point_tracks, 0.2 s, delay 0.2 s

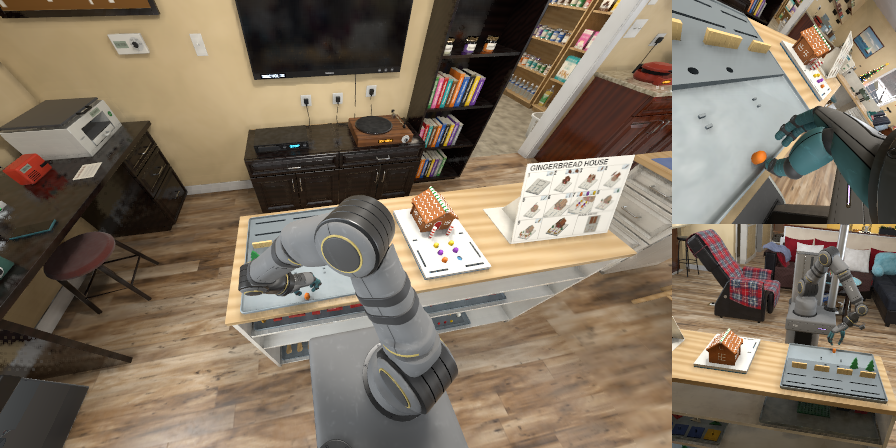R -91 201 685, 1 65 76, 91 -32 27, 28, tips 12 19 105, 20 60 106, 6 60 105. Base. Camera 1554, 0 -65 -76
0: (300.1, 269.5, 0.594)
1: (297.5, 292.2, 0.679)
2: (312.4, 285.8, 0.692)
3: (0.012, 0.019, 0.105)
4: (0.020, 0.060, 0.106)
5: (0.006, 0.060, 0.105)
base: (0.000, 0.000, 0.000)

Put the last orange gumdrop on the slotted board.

0: (299.8, 269.7, 0.594)
1: (297.2, 292.3, 0.679)
2: (312.0, 286.0, 0.692)
3: (0.013, 0.020, 0.105)
